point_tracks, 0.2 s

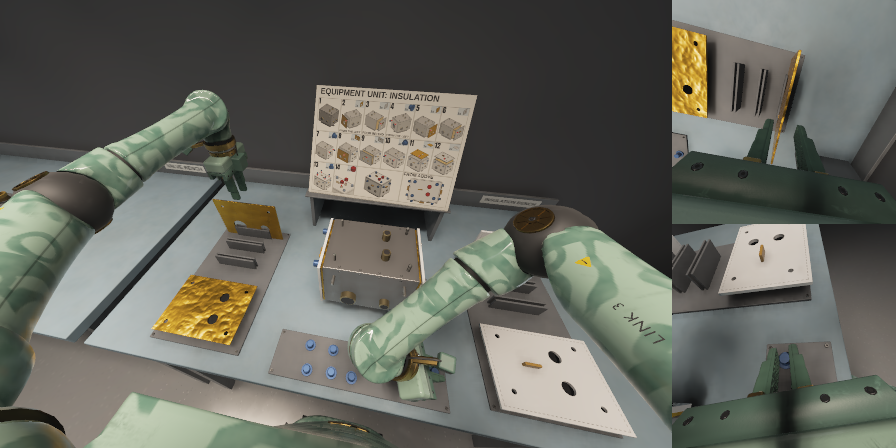R 211 310 472, 71 49 50, 0 71 -70, 15. L -273 -93 633, 0 70 72, 18 -71 69, 30. Base. Camera 575, 0 -70 -71
0: (402.9, 359.3, 0.412)
1: (432.4, 360.5, 0.485)
2: (437.5, 379.9, 0.460)
10: (222.8, 150.6, 0.547)
11: (242.3, 184.9, 0.650)
12: (234.0, 195.5, 0.616)
base: (0.000, 0.000, 0.000)

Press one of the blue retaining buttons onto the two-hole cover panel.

0: (405.1, 358.0, 0.405)
1: (435.3, 363.1, 0.473)
2: (438.3, 374.3, 0.459)
